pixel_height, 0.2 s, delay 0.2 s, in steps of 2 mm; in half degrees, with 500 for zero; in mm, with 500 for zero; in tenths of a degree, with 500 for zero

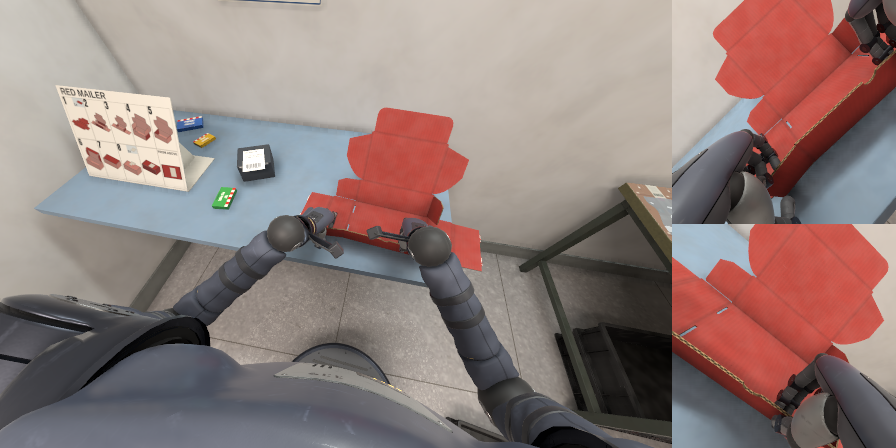R 186 549 314, 1 100 4, 27 -4 96, 0, tips 13 35 124, 20 48 123, 5 49 124, -13 46 120, -28 49 109. L -27 555 351, 6 99 12, -44 14 -89, 18, tips 17 -24 106, 17 -70 107, 6 -44 74, -10 -40 66, -22 -39 60. Base. Camera 1406, 0 82 57, 100 0 0

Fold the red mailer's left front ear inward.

R401244426500500500500t503531485i499481489m500498498r502492496l500500500 L326234425500500500499t500500500i500501500m500500500r500500500l501500499 B500500500
